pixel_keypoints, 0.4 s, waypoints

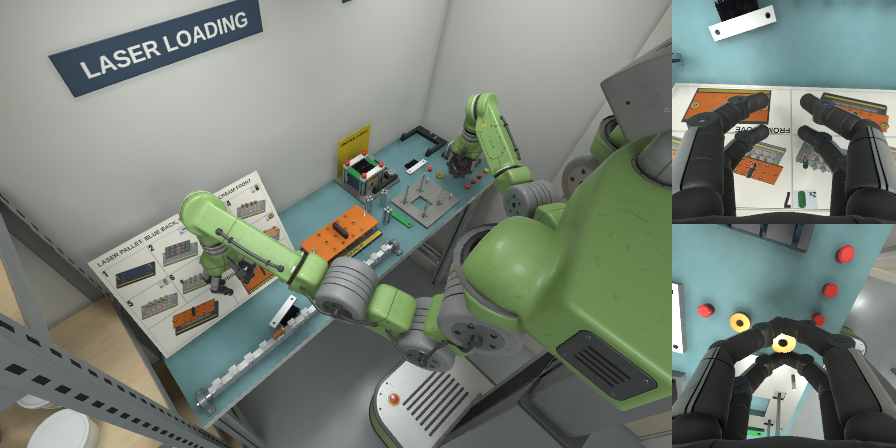R 420 -180 1204, 2 60 80, 86 41 -32, 0, tips 19 -5 145, 18 2 145, -18 3 145, -18 -3 146. L -250 138 858, 1 63 78, -74 53 -42, 29, tips 18 23 146, 18 -23 147, -18 -23 146, -18 23 147. Base. Camera 874, 0 -62 -78

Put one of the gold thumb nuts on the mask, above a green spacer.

R616381413606413431611415432t499511495i500484491m500482490r500519489 L385542499387594498407573501t500499500i500500500m500500500r500499500 B500500500
